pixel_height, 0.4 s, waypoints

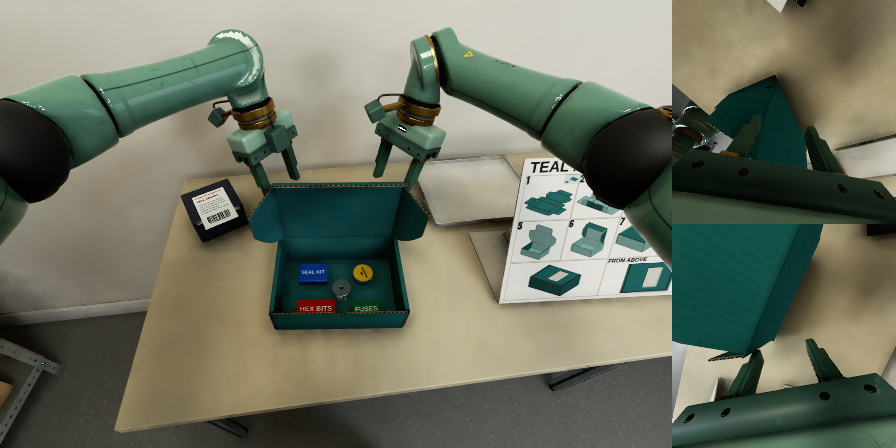R 107 400 443, -19 96 -18, -62 2 78, 60. L -104 402 438, 20 96 -17, 58 2 81, 60. Base. Head 0 50. Camera 610, 0 77 64, 100 0 0

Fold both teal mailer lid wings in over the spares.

R390190202506501501499 L281192201506500500500
